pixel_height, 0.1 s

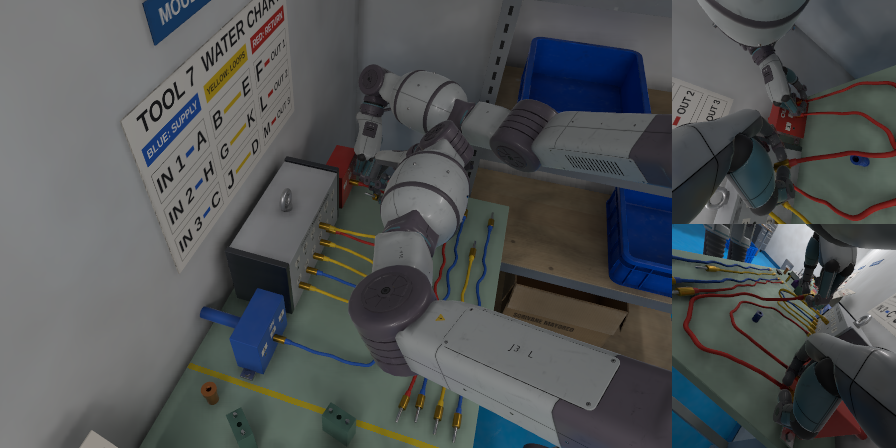R 71 919 1046, -16 99 0, -21 -3 -98, 0, tips 25 43 134, 27 71 134, 9 56 79. L 91 825 852, -40 89 -21, 47 1 -88, 0, tips 25 -42 134, 30 -71 135, 9 -56 79. Base. Camera 961, 0 73 68, 100 0 0

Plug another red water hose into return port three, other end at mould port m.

R363175041501501497500t500514493i502487494m500500500 L373199133500500500499t503487494i501514491m500500499 B501500501
